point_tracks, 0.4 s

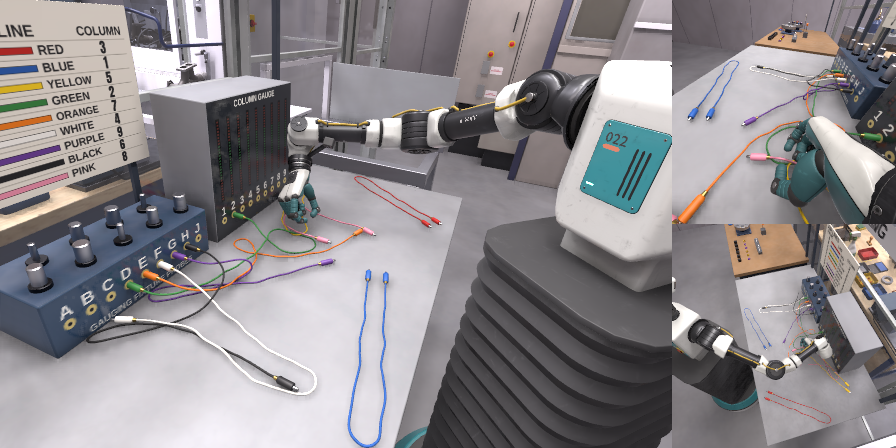R -67 -6 976, 36 91 20, -52 37 -77, 11, tips 18 29 107, 18 65 108, 7 43 74, -10 40 66, -21 39 60. Base. Camera 515, 8 -87 -48
0: (291.3, 177.3, 0.952)
1: (312.3, 218.5, 0.988)
2: (305.5, 222.9, 0.965)
3: (0.018, 0.029, 0.107)
4: (0.018, 0.065, 0.108)
5: (0.007, 0.043, 0.074)
6: (-0.010, 0.040, 0.066)
7: (-0.021, 0.039, 0.060)
base: (0.000, 0.000, 0.000)

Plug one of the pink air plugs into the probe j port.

0: (292.8, 179.8, 0.952)
1: (314.0, 220.8, 0.989)
2: (307.4, 225.3, 0.965)
5: (0.007, 0.044, 0.074)
7: (-0.021, 0.039, 0.059)
